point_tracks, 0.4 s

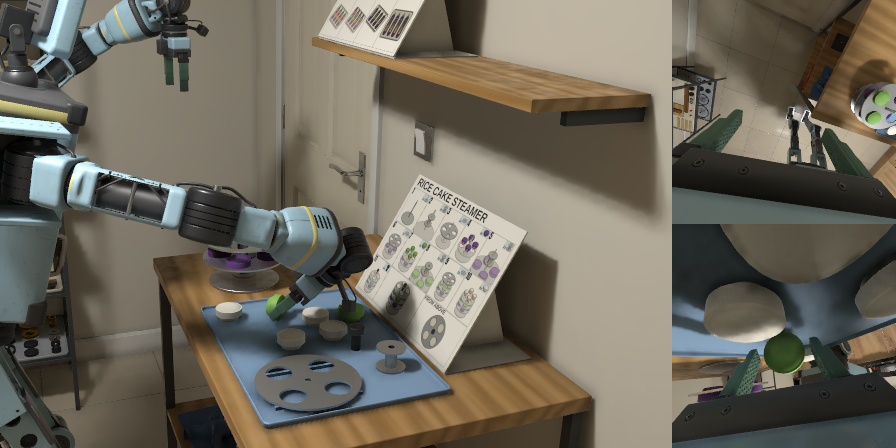R -111 171 1650, -69 57 45, -34 29 -89, 69. L -417 -368 2079, -2 95 32, 48 29 -83, 110. Base. Camera 725, 2 -95 -32
0: (320.8, 273.9, 1.597)
1: (290.0, 297.2, 1.690)
2: (272.8, 313.8, 1.610)
10: (173.8, 35.7, 2.041)
11: (183.8, 86.2, 2.025)
12: (168.2, 79.1, 2.133)
base: (0.000, 0.000, 0.000)

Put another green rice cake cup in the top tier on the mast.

0: (321.2, 274.7, 1.597)
1: (288.7, 299.8, 1.682)
2: (275.2, 312.8, 1.619)
